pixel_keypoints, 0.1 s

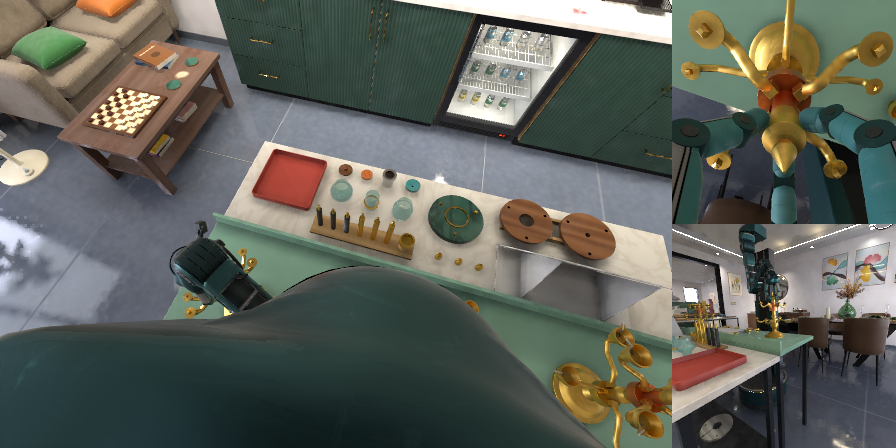R -284 141 696, 0 46 89, 91 37 -19, 27, tips 0 -22 152, 19 11 153, -18 10 152. Base. Camera 1719, 0 -46 -89

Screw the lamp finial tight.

R360562501375582499387590502t500503499i496497499m504498499 B500500500
